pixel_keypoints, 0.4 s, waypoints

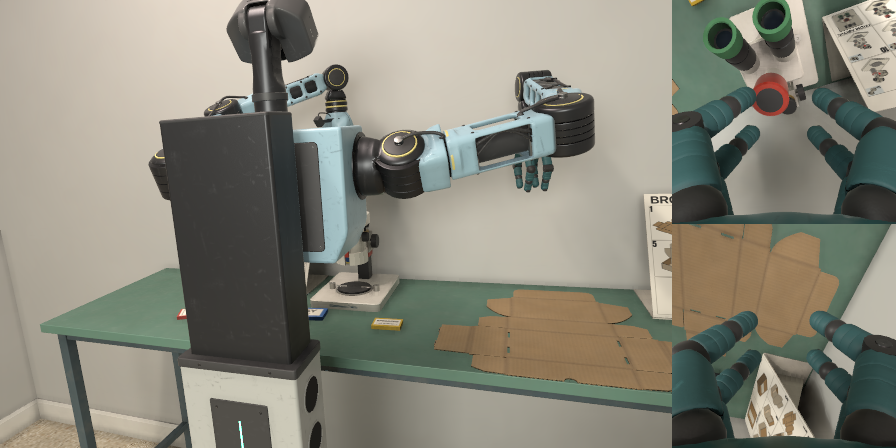R 458 -94 1107, 7 98 20, 6 -21 98, 40, tips 19 -28 131, 19 28 131, -19 28 131, -19 -28 131. L 12 -171 1301, 7 97 22, -78 -8 62, 43, tips 18 29 131, 19 -29 131, -19 -29 131, -19 29 131. Base. Camera 1262, -7 -98 -20

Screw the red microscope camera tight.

R693361500698441497688435503i500500500m500500500r500500500 L452344508447409509465409505t500500500i500499500m500500500r500500500 B500500500
